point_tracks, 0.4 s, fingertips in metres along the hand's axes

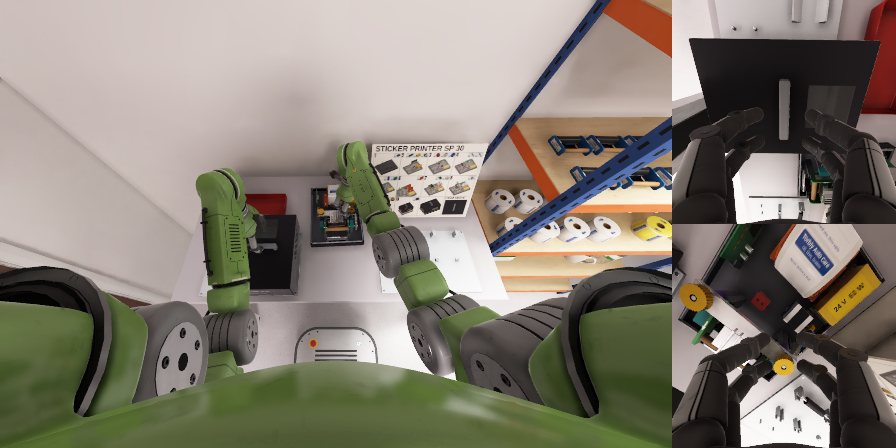R 47 -64 855, 0 50 87, 68 -64 37, 28, tips 18 -22 147, 18 22 146, -18 23 146, -18 -22 147. L -253 47 711, 0 50 87, 0 -87 50, 46, tips 18 31 147, 18 -31 146, -18 -31 147, -18 31 146. Base. Head 0 60. Camera 821, 0 -50 -87
0: (349.0, 185.9, 0.751)
1: (343.1, 210.0, 0.846)
2: (351.4, 202.3, 0.864)
3 thumb: (0.018, -0.022, 0.147)
4 index: (0.018, 0.022, 0.146)
5 middle: (-0.018, 0.023, 0.146)
6 ring: (-0.018, -0.022, 0.147)
10: (241.6, 218.2, 0.607)
11: (257.1, 228.6, 0.727)
12: (253.4, 247.3, 0.694)
13 thumb: (0.018, 0.031, 0.147)
14 index: (0.018, -0.031, 0.146)
15 middle: (-0.018, -0.031, 0.147)
16 ring: (-0.018, 0.031, 0.146)
base: (0.000, 0.000, 0.000)
head: (0.002, 1.048)

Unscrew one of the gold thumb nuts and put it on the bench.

0: (349.9, 185.4, 0.751)
1: (342.9, 208.5, 0.849)
2: (353.3, 202.7, 0.862)
6 ring: (-0.018, -0.022, 0.146)
10: (241.6, 218.2, 0.606)
11: (257.1, 228.6, 0.727)
12: (253.4, 247.5, 0.694)
14 index: (0.018, -0.032, 0.146)
15 middle: (-0.018, -0.032, 0.146)
